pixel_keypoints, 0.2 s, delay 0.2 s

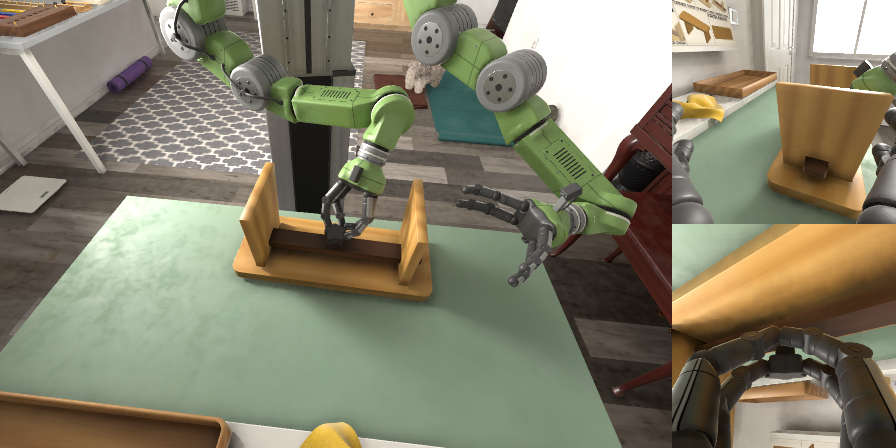R 13 7 662, -37 89 25, 82 44 -36, 0, tips 18 -8 141, 18 2 139, -18 24 146, -18 -22 146. L 262 14 542, -98 14 -17, -22 -73 65, 126, tips 18 91 135, 18 -91 136, -18 -91 136, -18 91 136. Base. Camera 572, 4 -67 -74

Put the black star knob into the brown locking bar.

R527429509496500515514513501t500488504i500518508m500494500r500503500 Lt500499501i500501501m500501501r500499501 B500500500
